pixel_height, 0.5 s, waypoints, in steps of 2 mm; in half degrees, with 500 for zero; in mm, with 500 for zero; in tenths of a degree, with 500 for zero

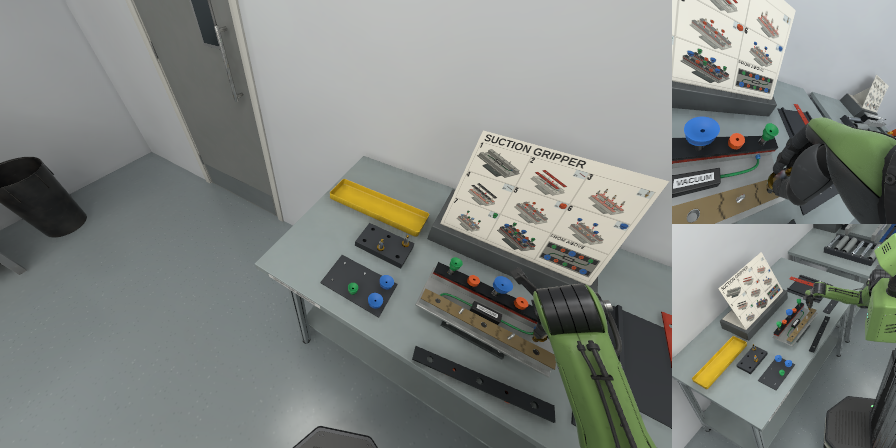R 434 576 215, 0 100 0, 97 0 25, 6, tips 15 35 124, 24 56 125, 6 57 125, -10 42 58. Base. Camera 1597, 0 74 67, 100 0 0

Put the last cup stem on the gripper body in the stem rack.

R495305512500435500494t500505499i499497499m500497499r500500500 B500500500
